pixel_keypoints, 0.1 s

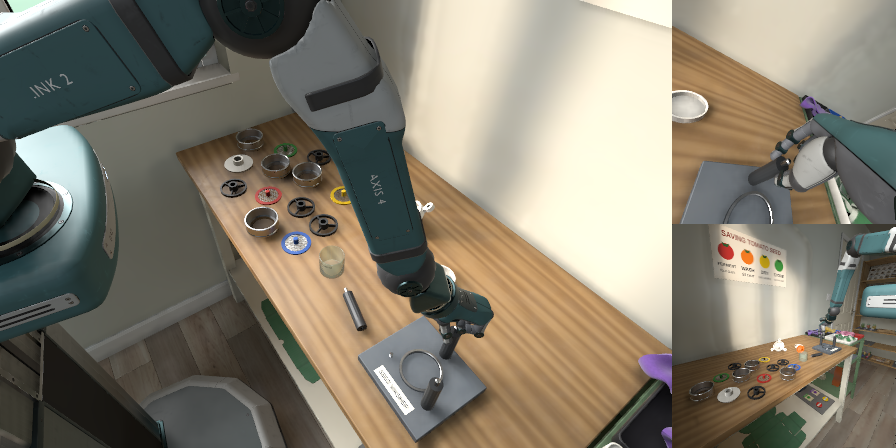R 203 186 674, -1 69 72, 100 -1 2, 2, tips 5 34 124, 26 58 126, 7 45 70. Camera 718, 0 -69 -72

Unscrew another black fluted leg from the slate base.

R635602500612661500622661500t496501500i503500500m500500499
